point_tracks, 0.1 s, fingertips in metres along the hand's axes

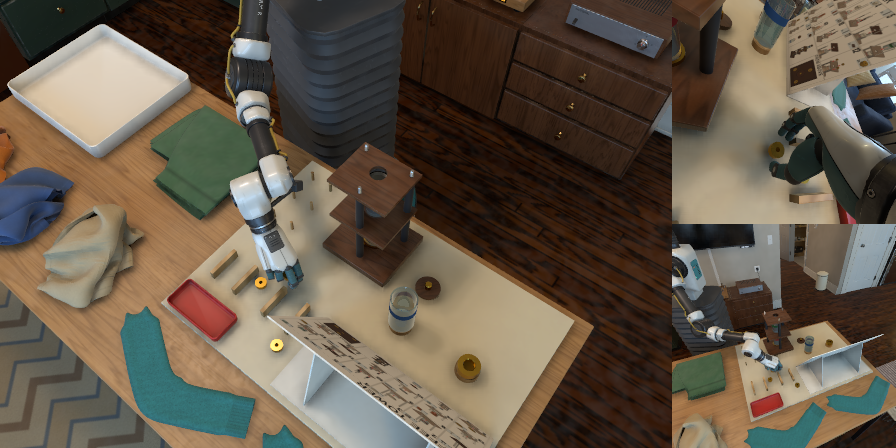R -111 108 1337, 3 56 83, 51 70 -49, 43, tips 15 18 124, 23 76 125, 6 76 125, -10 40 66, -22 39 60. Base. Camera 1199, -3 -56 -83
0: (281.3, 242.4, 1.237)
1: (280.6, 260.0, 1.352)
2: (293.4, 280.2, 1.321)
3 thumb: (0.015, 0.018, 0.124)
4 index: (0.023, 0.076, 0.125)
5 middle: (0.006, 0.076, 0.125)
6 ring: (-0.010, 0.040, 0.066)
7 little: (-0.022, 0.039, 0.060)
base: (0.000, 0.000, 0.000)

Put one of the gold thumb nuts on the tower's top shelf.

0: (282.7, 245.5, 1.248)
1: (281.8, 263.2, 1.363)
2: (294.7, 283.1, 1.332)
7 little: (-0.021, 0.039, 0.059)
